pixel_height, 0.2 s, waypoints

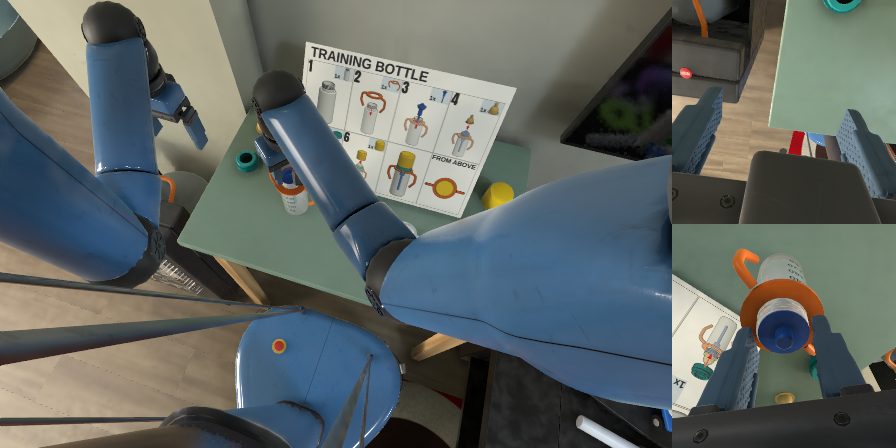R -98 614 410, -6 99 9, -85 0 -53, 44. L -318 568 468, 0 100 0, 94 0 -33, 94. Base. Camera 764, 0 90 43, 100 0 0

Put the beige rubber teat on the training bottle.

R288170152500500500516 L177133197500500500500 B500500500
